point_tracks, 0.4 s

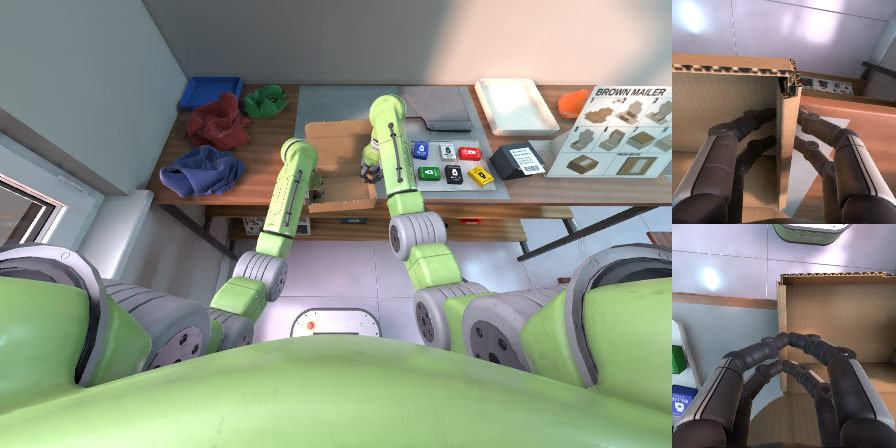R 126 -162 791, -1 43 90, -100 8 -5, 0, tips 19 0 144, 18 10 144, -18 3 146, -18 -7 146. L -95 -114 835, -1 23 97, -99 10 -3, 14, tips 18 14 147, 18 -16 147, -18 -16 147, -18 15 147. Base. Head 0 64. Camera 725, 0 -44 -90
0: (378.0, 150.6, 0.683)
1: (374.8, 175.4, 0.792)
2: (369.1, 175.8, 0.791)
3: (0.019, 0.000, 0.144)
4: (0.018, 0.010, 0.144)
5: (-0.018, 0.003, 0.146)
6: (-0.018, -0.007, 0.146)
10: (304.7, 177.1, 0.719)
11: (303.9, 191.7, 0.835)
12: (313.4, 190.9, 0.836)
13: (0.018, 0.014, 0.147)
14: (0.018, -0.016, 0.147)
15: (-0.018, -0.016, 0.147)
16: (-0.018, 0.015, 0.147)
base: (0.000, 0.000, 0.000)
head: (0.001, 1.116)

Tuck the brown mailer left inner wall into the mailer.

0: (378.0, 151.9, 0.687)
1: (374.9, 176.6, 0.796)
2: (369.1, 177.1, 0.795)
3: (0.019, 0.017, 0.133)
4: (0.018, -0.015, 0.131)
5: (-0.018, -0.028, 0.126)
6: (-0.018, 0.025, 0.127)
10: (304.6, 184.5, 0.712)
11: (304.3, 191.7, 0.832)
12: (312.9, 190.9, 0.832)
14: (0.018, -0.013, 0.146)
15: (-0.018, -0.013, 0.146)
16: (-0.018, 0.014, 0.147)
